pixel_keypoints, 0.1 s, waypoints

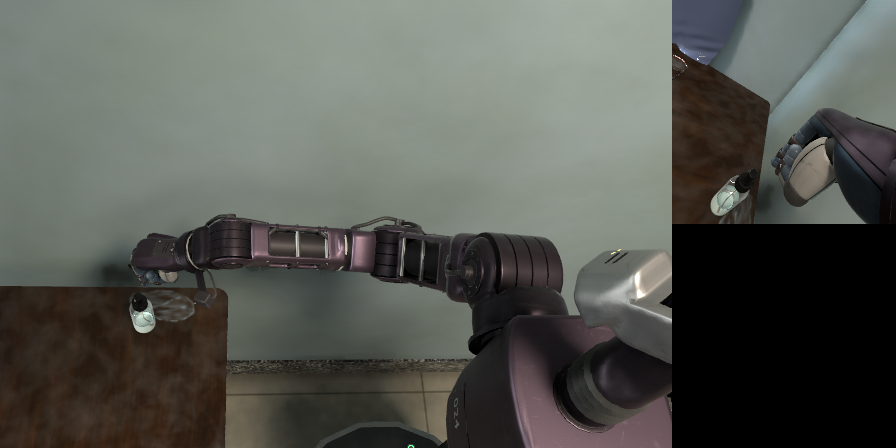R -309 92 1130, -37 49 79, -91 -35 -20, 0, tips 18 37 67, 15 39 104, 5 37 63, -8 34 55, -19 32 51. Camera 1259, 15 -49 -86

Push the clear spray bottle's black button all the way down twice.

R327528493320584493309578493t500500501i500501500m500500500r500500500l500500500
